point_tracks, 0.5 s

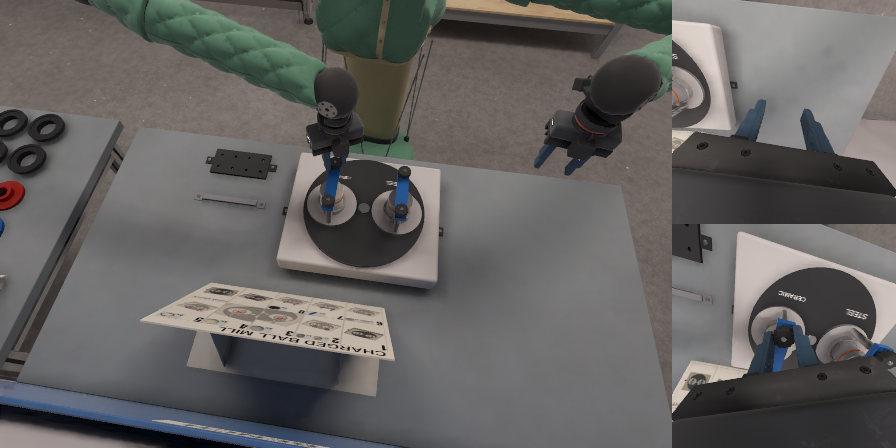R -2 -142 879, 0 45 89, 94 -30 15, 27. L 443 -120 780, -1 45 89, 96 26 -13, 50. Base. Camera 903, 0 -45 -89
0: (334.0, 125.5, 0.772)
1: (324.3, 163.8, 0.875)
2: (343.6, 158.2, 0.882)
10: (588.8, 123.5, 0.673)
11: (571.3, 168.0, 0.775)
12: (536.0, 159.6, 0.784)
base: (0.000, 0.000, 0.000)

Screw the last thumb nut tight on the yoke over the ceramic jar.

0: (334.6, 125.2, 0.771)
1: (331.2, 158.4, 0.881)
2: (337.7, 163.2, 0.875)
10: (588.8, 123.5, 0.673)
11: (571.3, 168.0, 0.775)
12: (536.0, 159.7, 0.784)
